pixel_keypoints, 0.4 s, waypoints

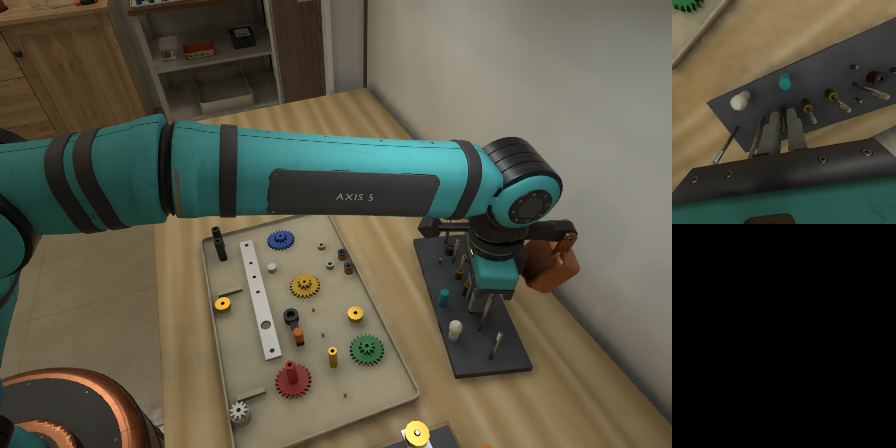R 212 114 649, 4 72 69, 8 -69 72, 10. Camera 1381, -4 -73 -69

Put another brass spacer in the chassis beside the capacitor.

R654529501640628494635594507
